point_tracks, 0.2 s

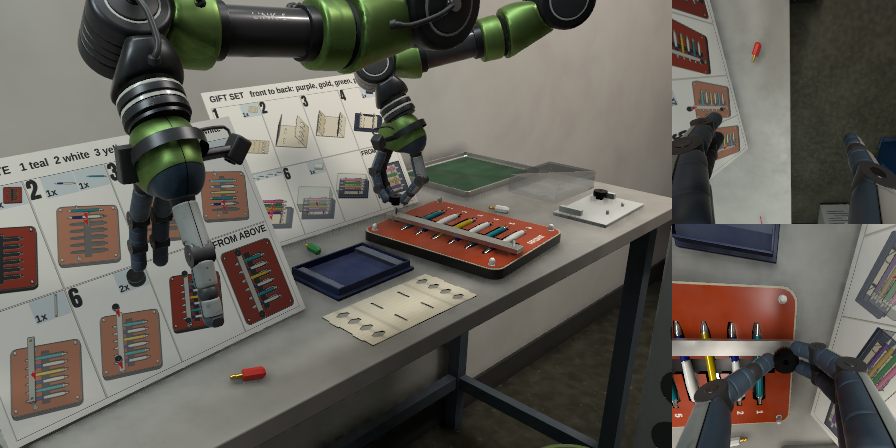R 113 -54 1231, -6 92 38, -82 -26 51, 17, tips 0 -18 145, 12 16 147, -12 17 146. L -148 52 619, 1 94 34, 58 28 -77, 126, tips 0 75 145, 12 -74 147, -12 -74 147. Base. Camera 449, -1 -94 -34
0: (401.8, 131.0, 1.186)
1: (404.1, 196.4, 1.222)
2: (387.0, 191.6, 1.241)
3: (0.000, -0.018, 0.145)
4: (0.012, 0.016, 0.147)
5: (-0.012, 0.017, 0.146)
10: (164.3, 153.6, 0.578)
11: (210.6, 308.0, 0.563)
12: (148.4, 254.3, 0.675)
13: (0.000, 0.075, 0.145)
14: (0.012, -0.074, 0.147)
15: (-0.012, -0.074, 0.147)
base: (0.000, 0.000, 0.000)

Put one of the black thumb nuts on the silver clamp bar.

0: (401.8, 130.9, 1.186)
1: (400.6, 195.3, 1.226)
2: (390.5, 192.5, 1.237)
3: (0.000, -0.008, 0.141)
4: (0.012, 0.006, 0.143)
5: (-0.012, 0.007, 0.142)
10: (163.5, 153.9, 0.578)
11: (209.7, 308.3, 0.563)
12: (147.8, 254.6, 0.675)
